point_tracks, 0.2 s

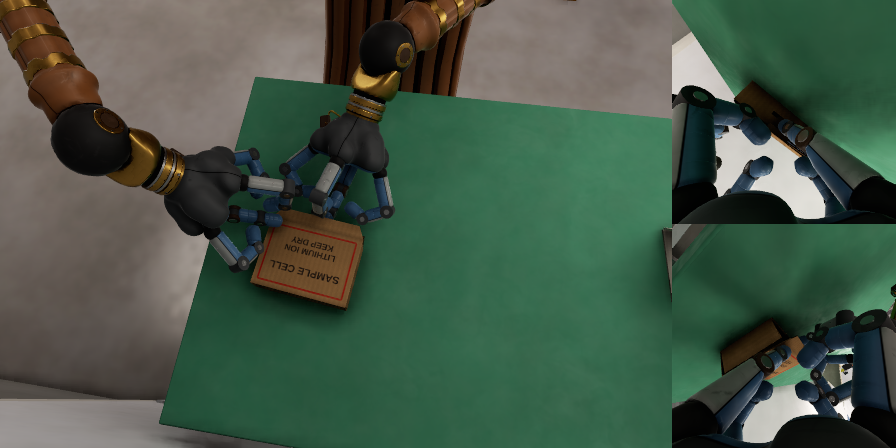R -101 -7 702, 64 32 70, 77 -25 -59, 13, tips 0 2 178, 34 0 133, 0 35 132, -34 0 132. L -19 -5 730, -33 90 29, 28 -20 94, 16, tips 0 2 180, 34 0 132, 0 -34 132, -34 0 132. Base. Camera 708, -3 -38 -93
0: (209.6, 191.2, 0.618)
1: (265.2, 221.2, 0.712)
2: (279.4, 215.8, 0.692)
3: (0.000, 0.002, 0.178)
4: (0.034, 0.000, 0.133)
5: (0.000, 0.035, 0.132)
6: (-0.034, 0.000, 0.132)
10: (348.3, 152.5, 0.695)
11: (327.1, 218.0, 0.746)
12: (320.6, 222.2, 0.713)
13: (0.000, 0.002, 0.180)
14: (0.034, 0.000, 0.132)
15: (0.000, -0.034, 0.132)
16: (-0.034, 0.000, 0.132)
base: (0.000, 0.000, 0.000)

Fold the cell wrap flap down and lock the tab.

0: (210.3, 191.5, 0.620)
1: (264.8, 221.7, 0.715)
2: (280.7, 215.6, 0.693)
3: (0.000, -0.002, 0.180)
4: (0.034, 0.000, 0.132)
6: (-0.034, 0.000, 0.133)
10: (348.1, 153.1, 0.693)
11: (326.7, 219.0, 0.743)
12: (320.7, 222.8, 0.712)
13: (0.000, -0.001, 0.178)
14: (0.035, 0.000, 0.132)
